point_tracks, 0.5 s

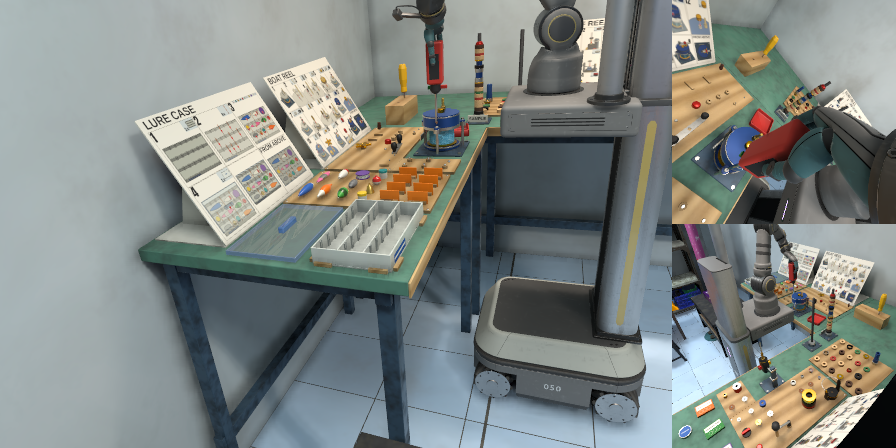R 262 -436 1254, 14 90 41, 39 -43 82, 36, tips 13 13 104, 19 60 105, 5 62 106. Base. Camera 1223, -11 -90 -42
0: (431.3, 9.1, 1.205)
1: (431.7, 59.9, 1.231)
2: (436.3, 56.8, 1.277)
3: (0.013, 0.013, 0.104)
4: (0.019, 0.060, 0.105)
5: (0.005, 0.062, 0.106)
base: (0.000, 0.000, 0.000)

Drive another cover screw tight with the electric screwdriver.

0: (431.3, 10.6, 1.206)
1: (432.4, 60.9, 1.239)
2: (435.7, 58.6, 1.272)
3: (0.018, 0.052, 0.089)
4: (0.017, 0.036, 0.096)
5: (0.004, 0.049, 0.101)
